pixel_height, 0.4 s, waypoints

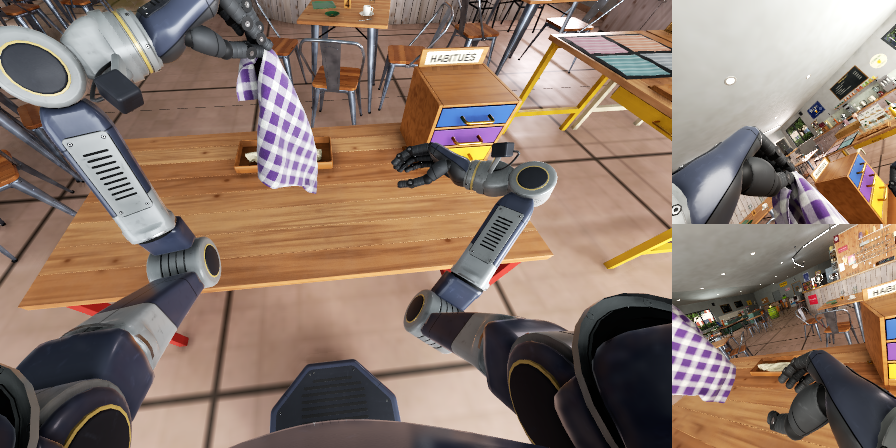R 147 392 421, -87 49 0, -10 -17 98, 41, tips 15 19 125, 21 75 125, 4 74 125, -13 75 122, -27 77 109. L -108 141 414, 62 57 53, -44 82 -37, 0, tips 14 -40 125, 22 -51 126, 2 -50 126, -13 -47 121, -28 -49 109. Base. Head -6 54. Camera 662, 0 81 58, 100 0 0

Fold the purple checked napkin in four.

R400172271500500500501t500499500i500500500m500500500r500501500l500500500 L259043522500500500500t504466483i497519491m503510494r500500500l500499500 B500500500
